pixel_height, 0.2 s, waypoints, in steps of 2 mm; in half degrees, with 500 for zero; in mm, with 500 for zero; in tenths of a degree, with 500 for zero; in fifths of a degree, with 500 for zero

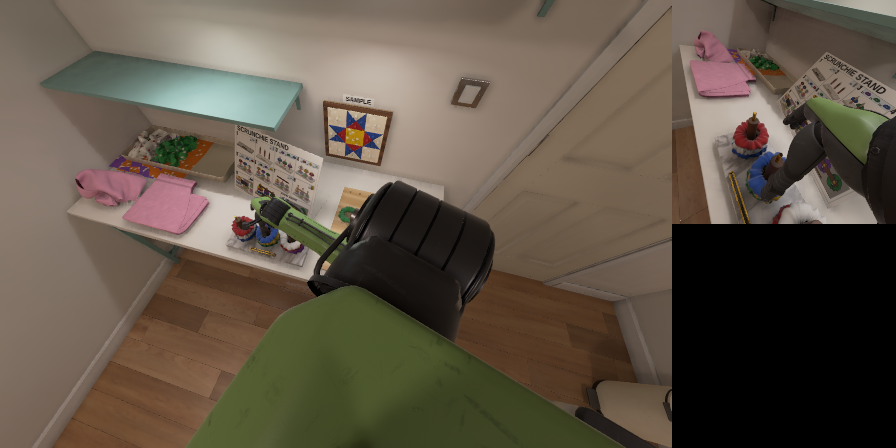R -272 682 407, -29 96 -4, -41 -8 91, 96, tips 16 -13 123, 24 105 125, 6 106 125, -10 40 66. Base. Head -58 60. Camera 1611, 0 87 50, 100 0 0

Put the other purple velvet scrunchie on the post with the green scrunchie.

R271223463504498497500t500500500i500501500m500500500r500500500 B500500500
